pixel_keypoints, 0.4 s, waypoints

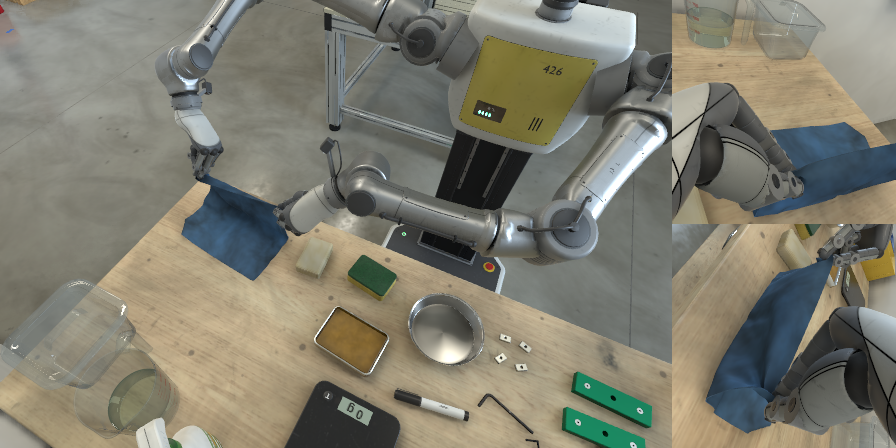R -326 -122 892, -38 75 53, 76 58 -27, 0, tips 17 43 136, 18 54 135, 7 48 68, -11 47 60. L -123 -31 824, -53 -4 85, 60 -72 34, 0, tips 17 -43 135, 18 -57 136, 7 -49 67, -11 -47 60. Camera 759, 1 -60 -80

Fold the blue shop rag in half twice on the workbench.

R363376501352438501358448495t505538481i507466481m500500500r500499500 L455515487434506487428516487t505462481i507536480m500501501r500500500
